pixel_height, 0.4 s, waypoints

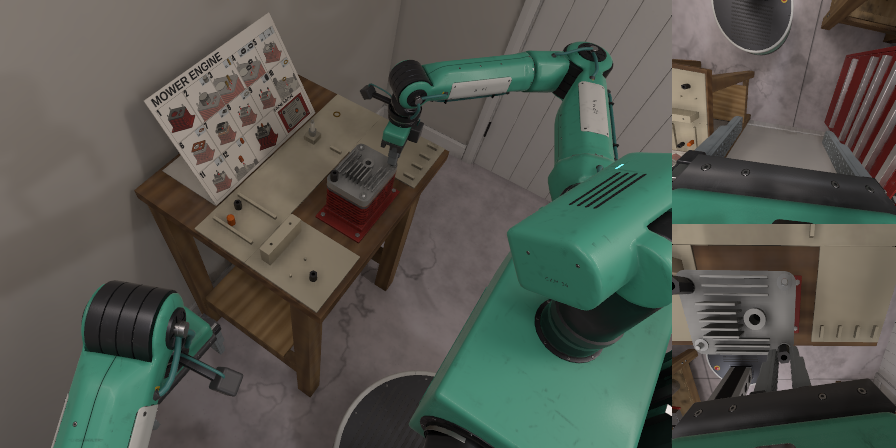R 170 813 733, 0 100 0, 41 0 91, 16. L -173 641 170, 0 100 0, -58 0 -82, 110. Base. Camera 971, 4 83 55, 100 -4 0

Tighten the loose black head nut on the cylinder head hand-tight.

R394155158500607500484 L184381329500500500500 B501500500
